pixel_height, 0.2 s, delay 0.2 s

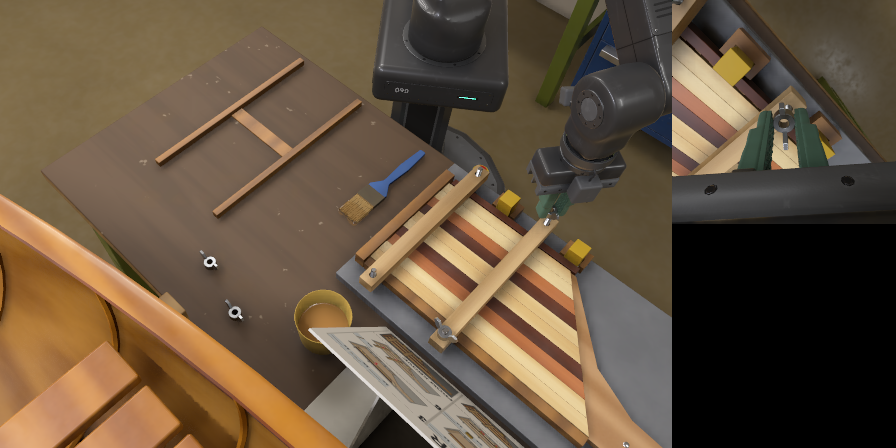R 332 751 497, -1 100 0, 99 1 15, 18. Base. Camera 846, 2 85 53, 100 -2 0

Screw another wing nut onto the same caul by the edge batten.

R554207093500501500482 B500500500
